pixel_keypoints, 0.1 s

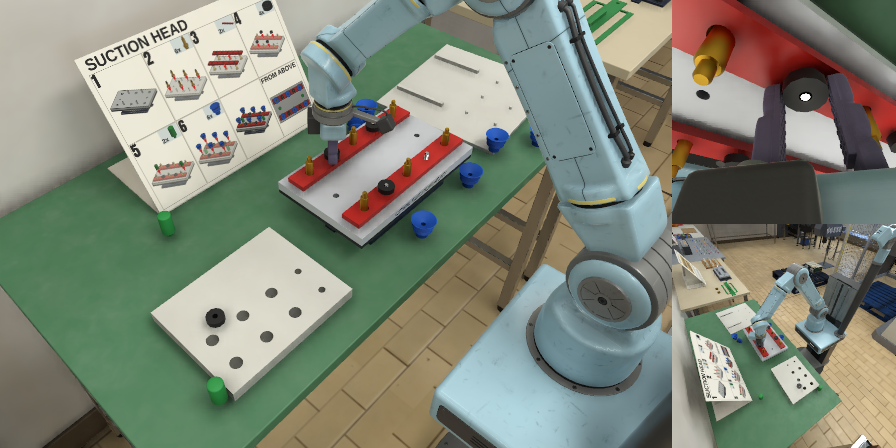R -6 -123 1019, -1 68 73, -2 -73 68, 28. Base. Camera 769, 0 -68 -73

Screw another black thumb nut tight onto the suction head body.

R492312502489400512495390492 B500500500
